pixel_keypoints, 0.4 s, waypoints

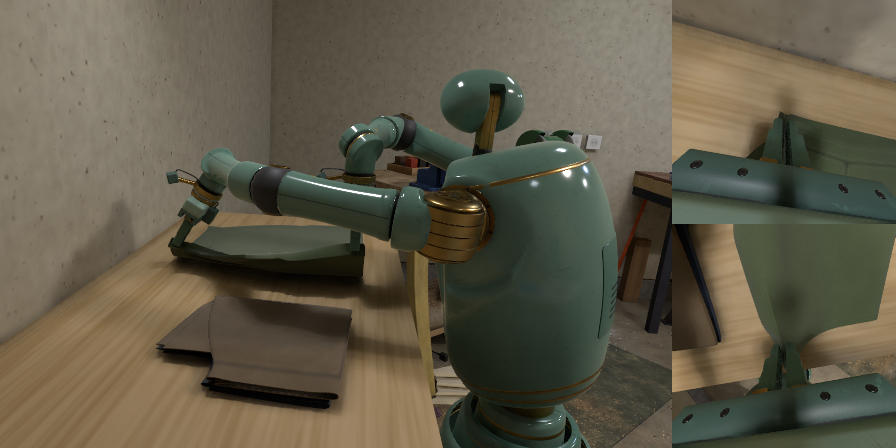R 41 43 1034, -5 96 26, 3 -26 96, 7. L -379 37 1160, -54 81 23, 3 -26 97, 7. Base. Camera 1231, 6 -96 -27

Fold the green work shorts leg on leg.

R522426511519510508519503514 L368451504347508507343514501 B500500500
